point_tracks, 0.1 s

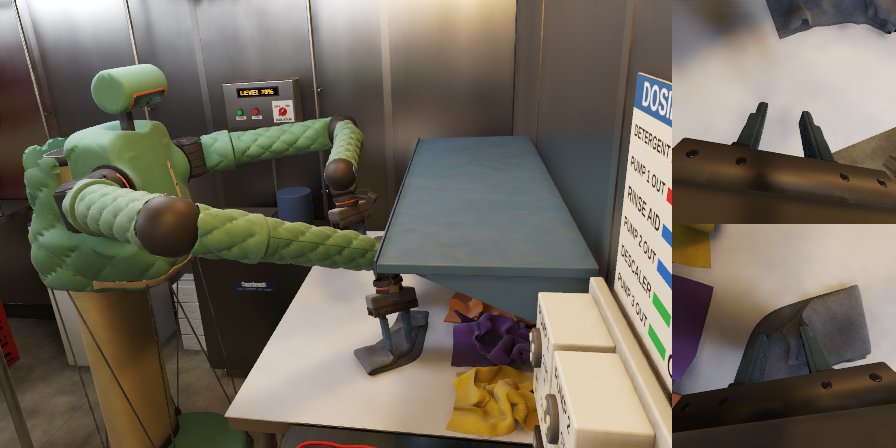R 148 275 1280, 19 98 5, -94 19 -28, 40. L 60 66 1505, 23 96 16, -75 28 -60, 40. Base. Camera 1646, -8 -94 -34
0: (388.7, 290.5, 1.274)
1: (409.8, 337.3, 1.288)
2: (386.5, 343.8, 1.272)
10: (346.8, 204.9, 1.486)
11: (348.6, 250.4, 1.487)
12: (364.5, 243.7, 1.523)
base: (0.000, 0.000, 0.000)

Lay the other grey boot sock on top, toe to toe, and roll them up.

0: (382.6, 285.5, 1.272)
1: (406.0, 332.2, 1.281)
2: (382.6, 339.3, 1.265)
